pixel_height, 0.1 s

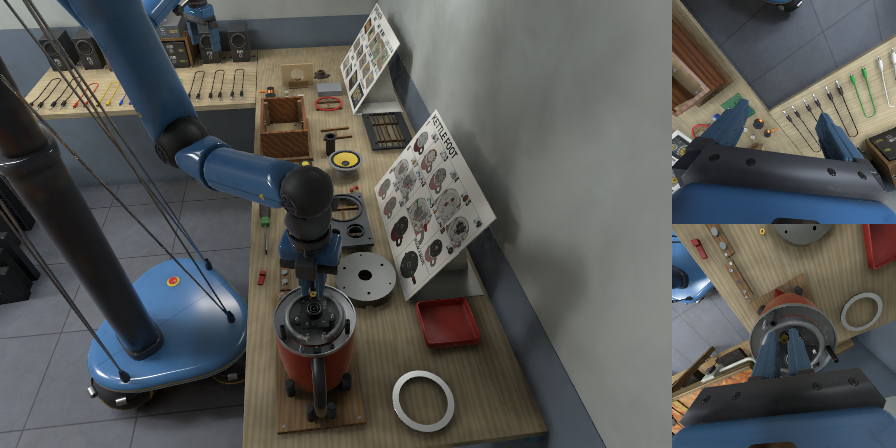R -41 613 457, 0 100 0, 98 0 -18, 16. L -440 570 1437, 0 100 0, -80 0 60, 94. Base. Camera 841, 0 70 71, 100 0 0

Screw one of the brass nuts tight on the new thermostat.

R311289219500446500500 L205043271 B500500500
